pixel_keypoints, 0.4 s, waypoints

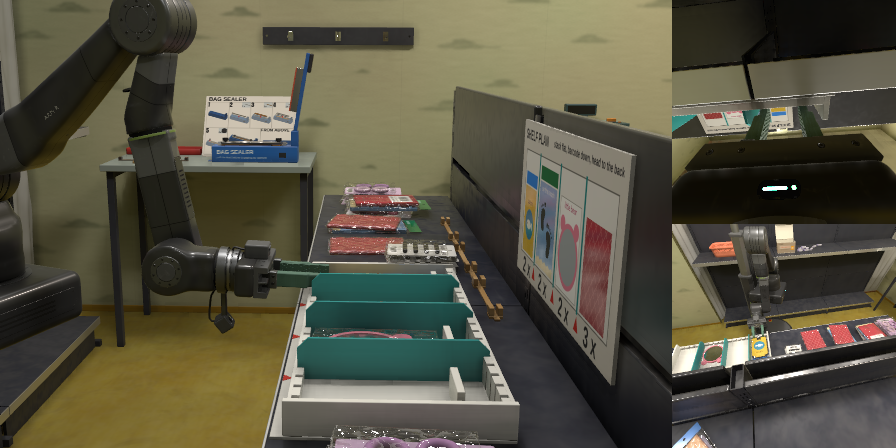R -23 77 1101, 100 6 -1, 3 -22 98, 40. Base. Camera 342, 0 -98 -22

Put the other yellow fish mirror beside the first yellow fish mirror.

R405548499484566507485551488 B500500500
